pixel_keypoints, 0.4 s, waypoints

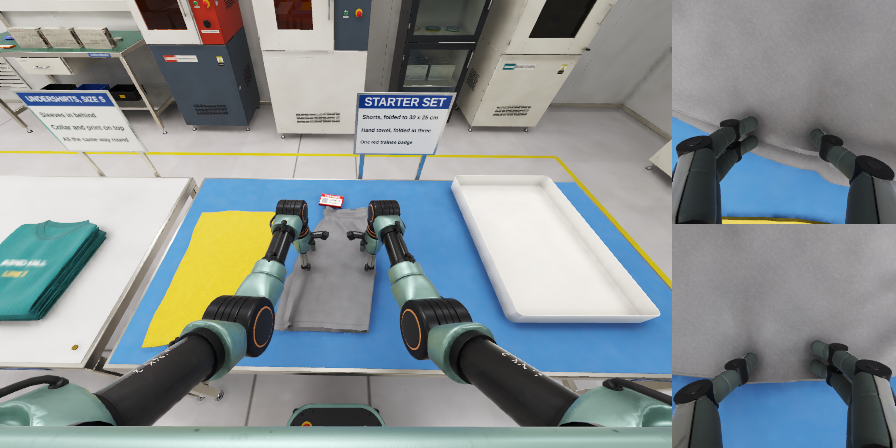R 103 114 856, -10 61 78, 1 -79 62, 57, tips 0 -38 145, 12 37 147, -12 36 147. L -92 113 858, 10 61 78, -1 79 -61, 57, tips 0 37 145, 12 -36 146, -12 -36 146. Base. Head 0 50. Camera 756, 0 -64 -77

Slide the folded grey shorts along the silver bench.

R537520507530568502529534509t500500500i500500500m500501500 L465520506471566502473534509t500500500i500500500m500500500 B500500500
